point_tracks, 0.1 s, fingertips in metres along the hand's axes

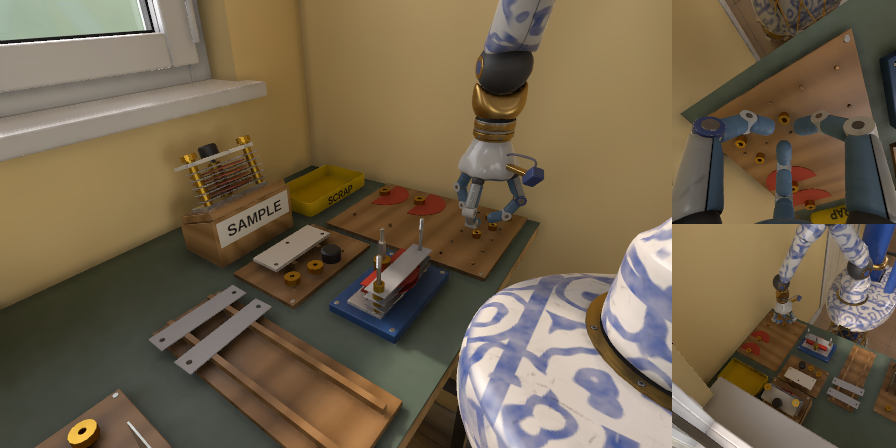R 250 -5 662, 4 87 49, -99 -3 15, 24, tips 0 -20 132, 17 10 132, -17 10 133. Base. Camera 365, -5 -87 -49
0: (488.7, 154.0, 0.603)
1: (491.3, 220.6, 0.659)
2: (465.2, 219.8, 0.665)
3 thumb: (0.000, -0.020, 0.132)
4 index: (0.017, 0.010, 0.132)
5 middle: (-0.017, 0.010, 0.133)
base: (0.000, 0.000, 0.000)

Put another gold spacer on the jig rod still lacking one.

0: (488.1, 158.5, 0.606)
1: (490.4, 224.2, 0.662)
2: (464.8, 223.4, 0.669)
